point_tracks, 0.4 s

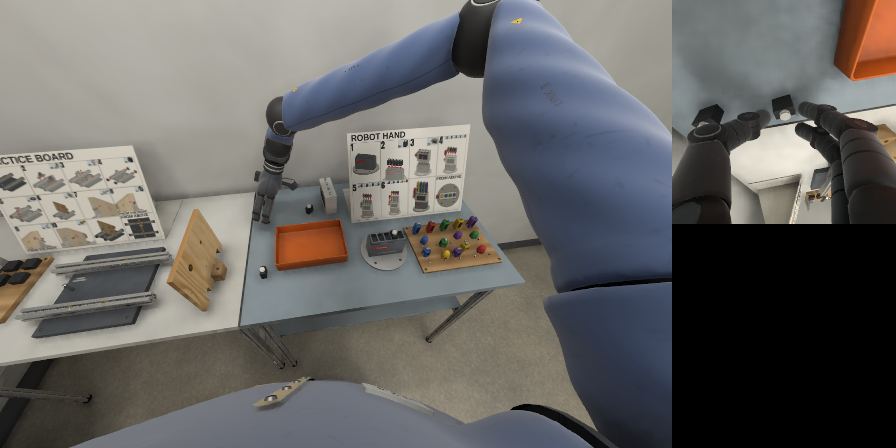R -255 -39 793, -35 72 60, -1 64 -77, 33, tips 0 -29 177, 15 28 178, -15 26 178. Base. Camera 611, 0 -66 -75
0: (268.9, 184.0, 0.721)
1: (264.8, 207.6, 0.814)
2: (261.0, 216.6, 0.772)
3: (0.000, -0.029, 0.177)
4: (0.015, 0.028, 0.178)
5: (-0.015, 0.026, 0.178)
base: (0.000, 0.000, 0.000)

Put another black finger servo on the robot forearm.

0: (269.1, 185.1, 0.724)
1: (265.0, 208.4, 0.816)
2: (261.1, 217.5, 0.775)
3: (0.000, -0.029, 0.176)
4: (0.015, 0.027, 0.178)
